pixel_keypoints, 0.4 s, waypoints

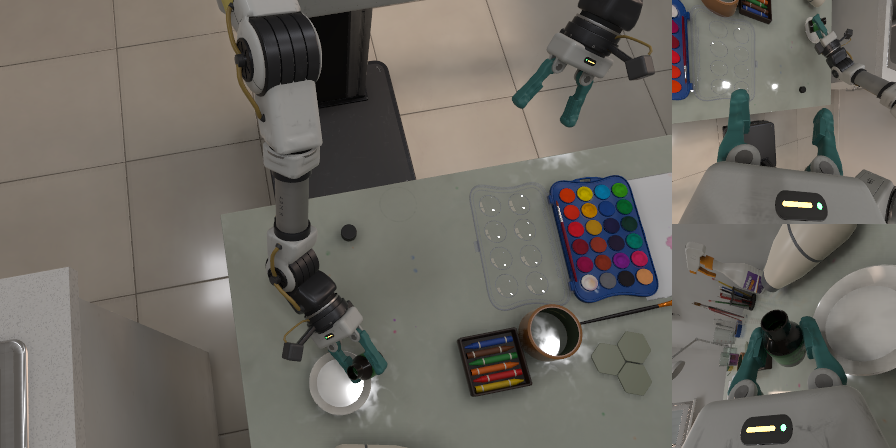R 46 221 846, 58 81 5, -67 44 60, 35. L 288 -159 758, -39 80 46, -90 -23 -38, 72. Camera 938, 0 -31 -95

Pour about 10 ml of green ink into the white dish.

R478625499532717498516721500 L761201500682311500732341500
